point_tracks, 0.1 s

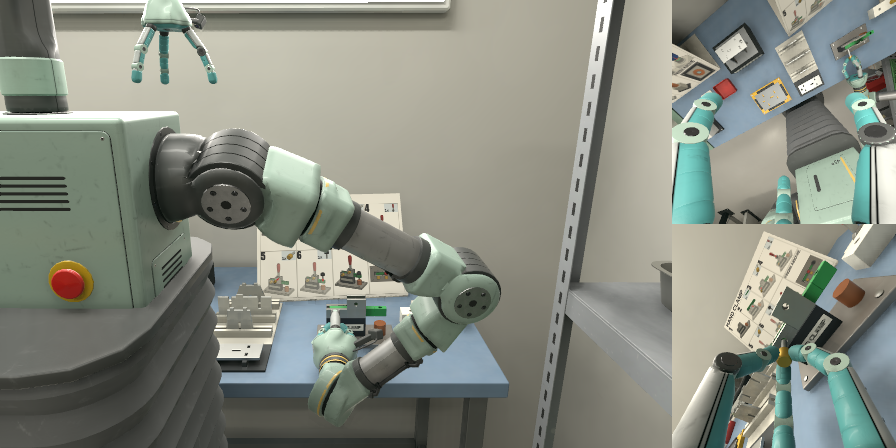R -1 219 974, 0 -28 96, 0 96 28, 12, tips 0 -14 146, 13 7 146, -11 6 146. L -334 -299 918, 0 96 28, 100 0 0, 142, tips 0 82 147, 71 -41 147, -71 -41 147. Base. Camera 554, 0 -96 -28
0: (334.3, 355.4, 0.859)
1: (334.3, 317.7, 0.970)
2: (334.3, 330.9, 0.979)
3: (0.000, -0.014, 0.146)
4: (0.013, 0.007, 0.146)
5: (-0.011, 0.006, 0.146)
10: (164.8, 11.9, 0.885)
11: (210.8, 76.2, 0.918)
12: (131.3, 76.1, 0.919)
13: (0.000, 0.082, 0.147)
14: (0.071, -0.041, 0.147)
15: (-0.071, -0.041, 0.147)
base: (0.000, 0.000, 0.000)

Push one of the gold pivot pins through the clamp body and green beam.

0: (334.5, 353.6, 0.864)
1: (334.5, 318.6, 0.977)
2: (334.5, 327.1, 0.982)
3: (0.000, -0.001, 0.139)
4: (-0.007, -0.003, 0.134)
5: (0.010, -0.004, 0.133)
10: (164.8, 11.9, 0.885)
11: (210.7, 76.2, 0.918)
12: (131.2, 76.1, 0.918)
